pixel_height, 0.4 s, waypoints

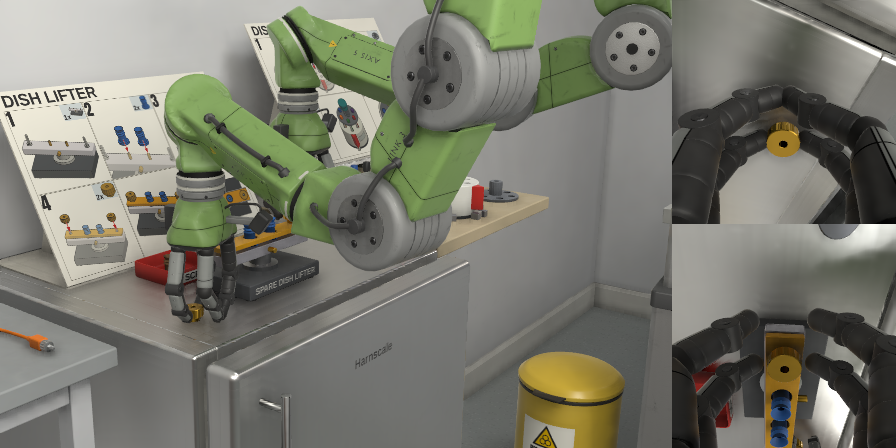R -53 332 1280, 1 100 0, 84 -1 -54, 33, tips 18 -24 147, 18 24 146, -18 24 146, -18 -24 146. L -163 405 1052, 0 100 0, -30 1 -95, 0, tips 18 4 145, 18 -6 146, -18 -17 146, -18 17 146. Base. Camera 422, 0 27 96, 100 -1 0

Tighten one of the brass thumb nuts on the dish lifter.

R288208091500397500499t500500499i500500500m500500500r500499500 L205308018t500485492i500523487m500525489r500475489 B500500500
